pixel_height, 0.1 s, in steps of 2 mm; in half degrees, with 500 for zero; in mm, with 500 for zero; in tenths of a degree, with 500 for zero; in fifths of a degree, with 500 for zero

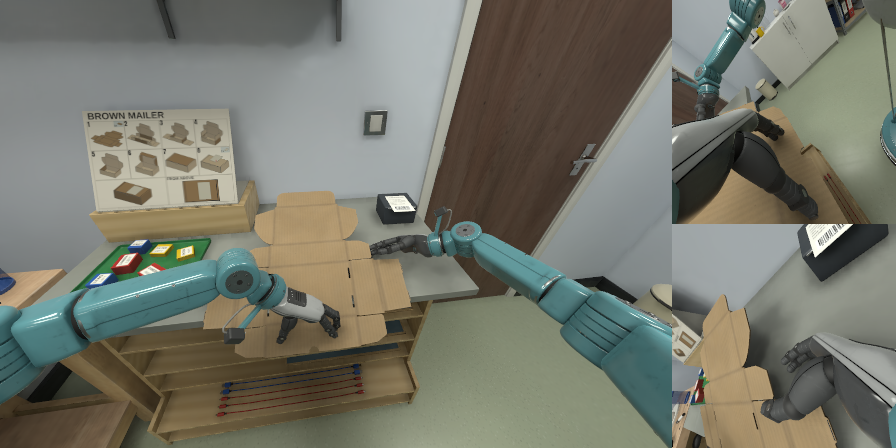R 118 413 479, -96 12 -26, -15 57 81, 62, tips 15 12 125, 21 92 126, 4 87 125. L -61 475 270, 0 100 0, -99 0 -15, 96, tips 15 12 123, 21 -105 125, 4 -107 125. Base. Head -7 34. Camera 1351, 0 56 83, 100 0 0

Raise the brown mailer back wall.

R361251469500500500509t500492500i500498500m500503500 L307334438500500500499t500500500i500498500m500500500 B500500500
